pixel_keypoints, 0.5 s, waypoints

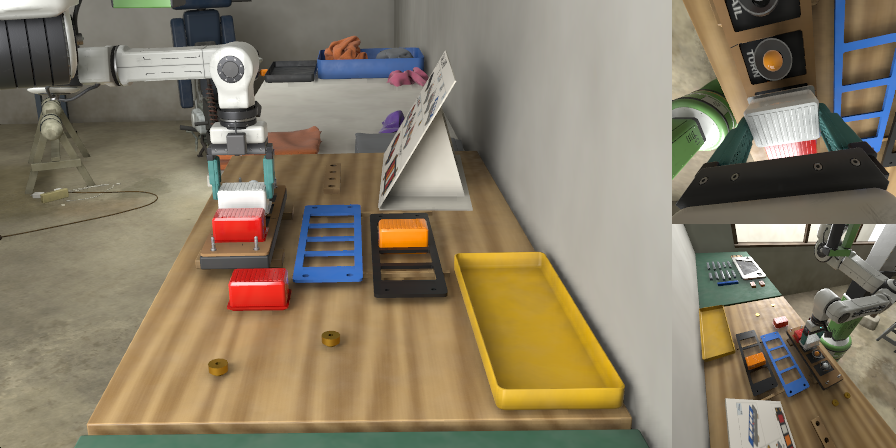R -167 -60 1412, 3 94 34, 100 -2 -3, 85. Base. Camera 533, -3 -94 -35

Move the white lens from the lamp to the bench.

R401323492379423492432421492 B500500500
